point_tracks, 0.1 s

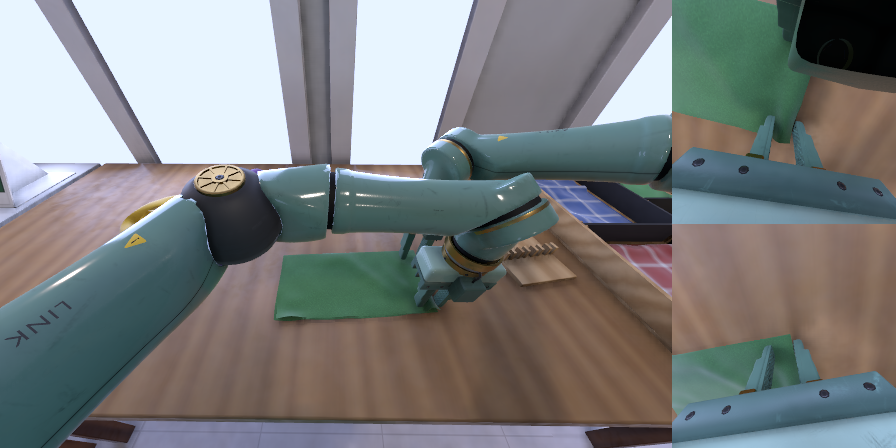R 162 61 483, -9 78 62, 99 4 10, 28. L 168 133 403, -10 71 70, 99 3 11, 27. Base. Head 0 42. Camera 383, 0 -74 -67
0: (431.3, 205.3, 0.408)
1: (400.3, 251.5, 0.480)
2: (422.0, 252.1, 0.485)
10: (462.8, 257.4, 0.319)
11: (441.7, 297.9, 0.405)
12: (416.9, 297.9, 0.400)
base: (0.000, 0.000, 0.000)
head: (0.000, 0.732)

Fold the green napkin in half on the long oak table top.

0: (430.9, 206.8, 0.411)
1: (400.3, 252.4, 0.483)
2: (420.5, 253.2, 0.488)
10: (462.6, 258.8, 0.322)
11: (440.3, 298.7, 0.408)
12: (417.3, 298.6, 0.403)
head: (0.002, 0.733)
